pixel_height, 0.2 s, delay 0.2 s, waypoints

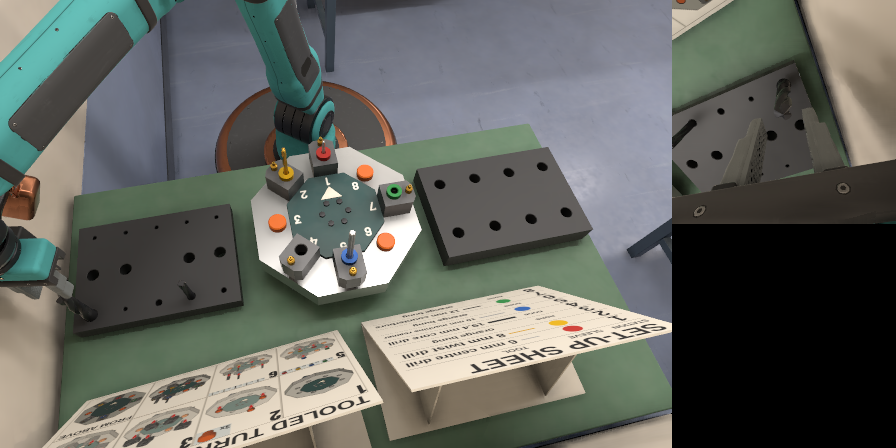R -399 618 216, 0 100 0, -100 0 -4, 35. Camera 777, 2 88 47, 100 -3 0

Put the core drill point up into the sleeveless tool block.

R058295131500499501500
